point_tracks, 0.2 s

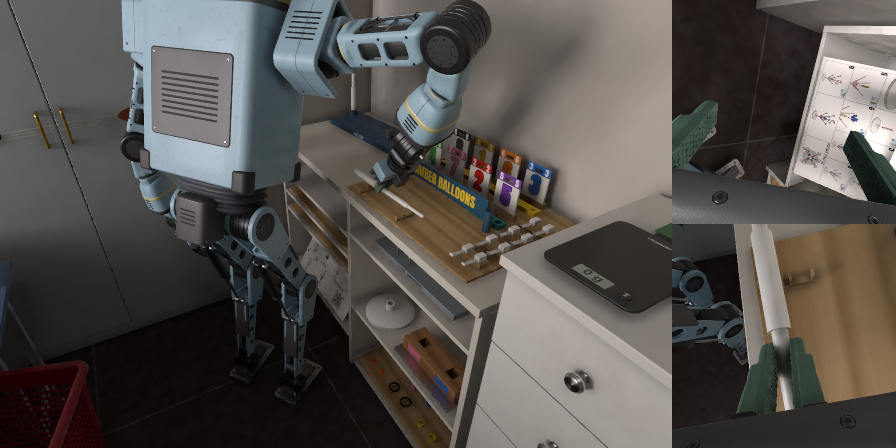R 128 -102 1232, -25 42 87, 86 -31 40, 13. L -449 81 1716, 48 45 75, 71 -70 -3, 110. Base. Camera 1435, -3 -84 -55
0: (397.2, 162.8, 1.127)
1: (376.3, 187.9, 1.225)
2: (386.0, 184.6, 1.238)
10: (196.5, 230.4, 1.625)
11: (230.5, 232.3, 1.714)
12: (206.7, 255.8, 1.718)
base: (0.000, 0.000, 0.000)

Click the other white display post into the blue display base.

0: (401.1, 158.1, 1.136)
1: (382.7, 183.5, 1.236)
2: (388.3, 181.0, 1.244)
10: (196.5, 230.4, 1.626)
11: (230.5, 232.3, 1.714)
12: (206.7, 255.8, 1.718)
